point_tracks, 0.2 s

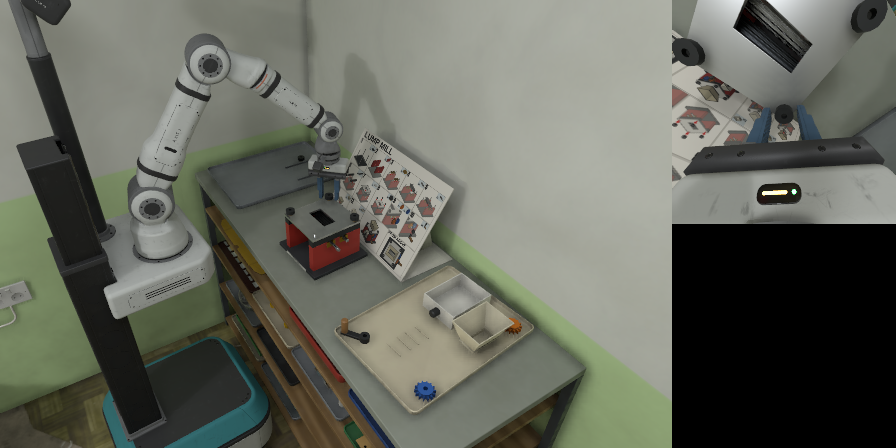R -21 -89 1581, 0 80 60, -97 -14 19, 37. Base. Camera 1018, 0 -80 -60
0: (327.5, 158.8, 1.510)
1: (337.2, 194.8, 1.576)
2: (319.0, 192.5, 1.587)
base: (0.000, 0.000, 0.000)

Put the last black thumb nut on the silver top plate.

0: (327.5, 155.7, 1.505)
1: (337.2, 191.9, 1.571)
2: (319.0, 189.6, 1.582)
